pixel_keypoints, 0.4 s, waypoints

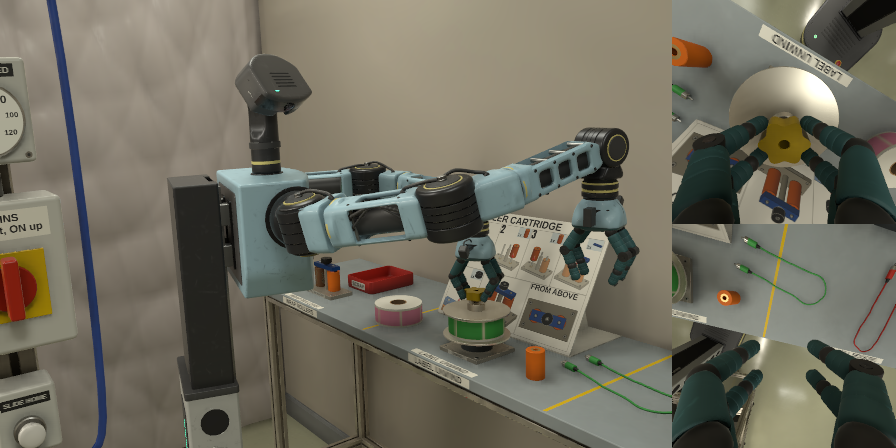R 461 86 1173, 6 98 19, 74 9 -67, 48, tips 19 -32 131, 19 32 131, -19 33 131, -19 -32 131. L 315 155 1500, 5 98 19, -86 -5 50, 32, tips 19 24 130, 19 -24 130, -19 -24 130, -19 24 131. Base. Camera 583, -5 -98 -18

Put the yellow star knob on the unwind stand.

R760471500741567499777575502t500500500i500500500m500500500r500500499 L638523500621601494654600507t499512500i500488500m500489500r500512500 B500500500
